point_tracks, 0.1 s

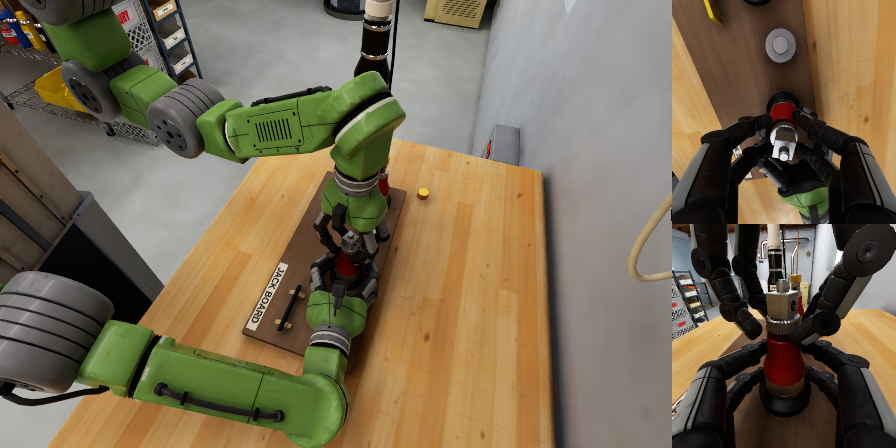R 22 68 613, 19 -65 74, 98 16 -11, 27, tips 18 -21 146, 18 22 146, -18 29 146, -18 -28 146. L 24 36 574, -2 62 79, 84 44 -32, 25, tips 18 21 147, 18 -21 147, -18 -20 147, -18 21 146. Base. Camera 589, 2 -61 -79
0: (334.6, 317.3, 0.525)
1: (334.5, 258.5, 0.616)
2: (360.0, 263.0, 0.611)
3: (0.018, -0.021, 0.146)
4: (0.018, 0.022, 0.146)
5: (-0.018, 0.029, 0.146)
6: (-0.018, -0.028, 0.146)
10: (353.6, 196.0, 0.480)
11: (360.5, 250.4, 0.567)
12: (337.6, 238.0, 0.581)
13: (0.018, 0.021, 0.147)
14: (0.018, -0.021, 0.147)
15: (-0.018, -0.020, 0.147)
16: (-0.018, 0.021, 0.146)
base: (0.000, 0.000, 0.000)

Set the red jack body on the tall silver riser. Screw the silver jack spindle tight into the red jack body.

0: (334.6, 317.6, 0.526)
1: (338.5, 259.4, 0.616)
2: (355.8, 262.5, 0.612)
3: (0.019, -0.008, 0.141)
4: (0.019, 0.003, 0.139)
5: (-0.017, 0.011, 0.141)
6: (-0.017, -0.010, 0.141)
10: (353.9, 196.2, 0.479)
11: (362.6, 245.7, 0.572)
12: (335.8, 242.6, 0.575)
16: (-0.018, 0.021, 0.147)
